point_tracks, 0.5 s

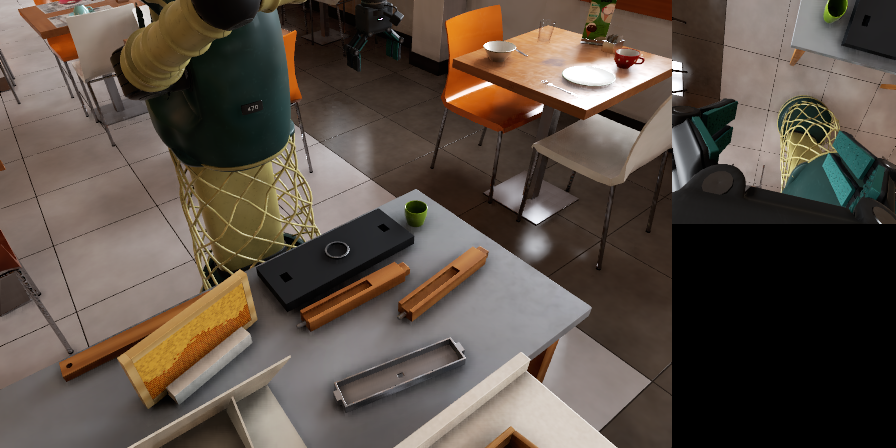R 100 -426 1283, 5 77 63, -86 36 -37, 112. Base. Camera 810, -5 -77 -64
0: (372.9, 14.5, 1.207)
1: (393.3, 56.0, 1.307)
2: (351.9, 67.9, 1.259)
base: (0.000, 0.000, 0.000)

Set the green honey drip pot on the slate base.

0: (388.9, 35.3, 1.139)
1: (406.3, 76.7, 1.244)
2: (368.9, 91.5, 1.188)
